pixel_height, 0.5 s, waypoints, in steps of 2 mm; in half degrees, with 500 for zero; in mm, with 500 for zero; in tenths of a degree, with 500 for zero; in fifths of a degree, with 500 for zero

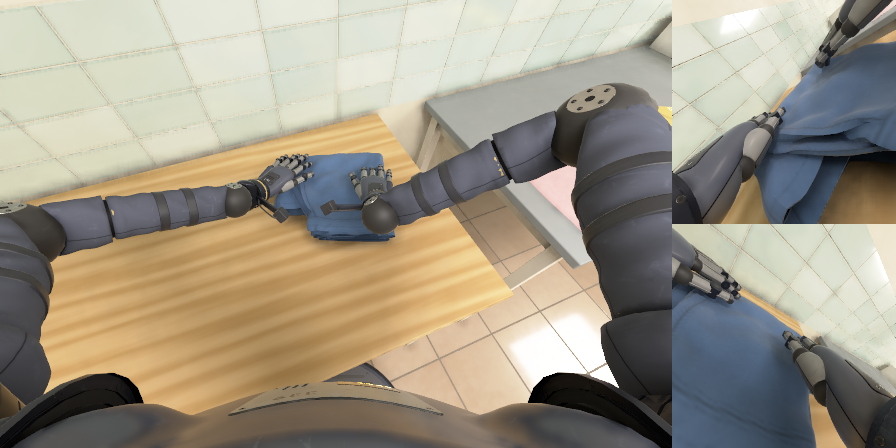R 80 586 443, 2 97 26, 7 -26 96, 20, tips 56 103 75, 25 136 104, 3 141 114, -18 144 98, -40 124 85. L -121 607 497, 18 93 32, -46 37 -81, 27, tips 56 -103 75, 26 -137 103, 4 -153 103, -17 -143 100, -40 -123 85. Base. Head 0 57. Camera 1417, 0 84 54, 100 0 0

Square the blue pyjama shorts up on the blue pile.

R396190425491495500509t500500500i501507494m502512488r500500500l500501499 L295207406500510499502t500499499i500494494m500500499r500498498l501500500 B500500500
